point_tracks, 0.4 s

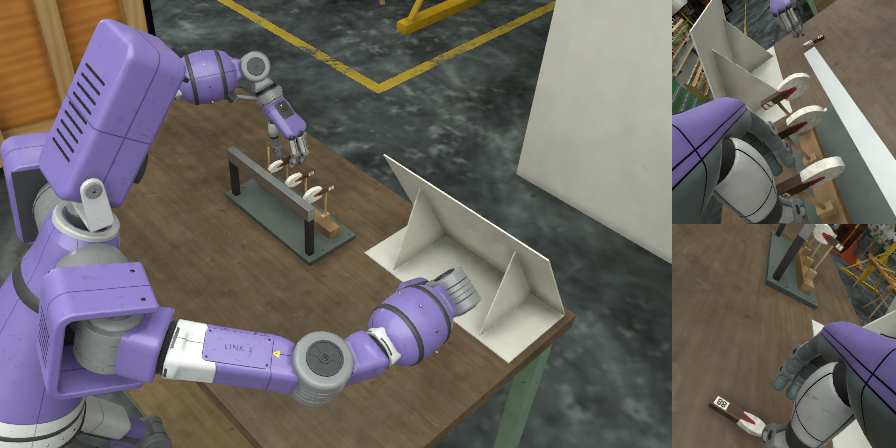R 146 198 1444, -2 73 68, -39 -63 67, 32, tips 15 23 124, 24 71 126, 6 70 125, -10 40 66. L -115 -157 1709, 0 75 67, -76 -43 48, 31, tips 15 -24 125, 23 -70 125, 7 -70 125, -10 -41 66. Base. Camera 1173, 2 -75 -67
0: (413.9, 281.4, 1.362)
1: (414.2, 331.7, 1.426)
2: (402.1, 312.7, 1.461)
3: (0.015, 0.023, 0.124)
4: (0.024, 0.071, 0.126)
5: (0.006, 0.070, 0.125)
6: (-0.010, 0.040, 0.066)
10: (283.8, 113.6, 1.629)
11: (278.5, 152.5, 1.722)
12: (294.4, 160.8, 1.697)
13: (0.015, -0.024, 0.125)
14: (0.023, -0.070, 0.125)
15: (0.007, -0.070, 0.125)
16: (-0.010, -0.041, 0.066)
base: (0.000, 0.000, 0.000)

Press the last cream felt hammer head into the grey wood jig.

0: (413.1, 291.5, 1.377)
1: (413.3, 340.9, 1.441)
2: (401.7, 321.9, 1.476)
3: (0.015, 0.023, 0.125)
6: (-0.010, 0.040, 0.067)
10: (283.7, 110.9, 1.625)
11: (278.5, 150.1, 1.717)
12: (294.2, 158.4, 1.692)
13: (0.015, -0.025, 0.125)
14: (0.023, -0.069, 0.125)
15: (0.007, -0.069, 0.125)
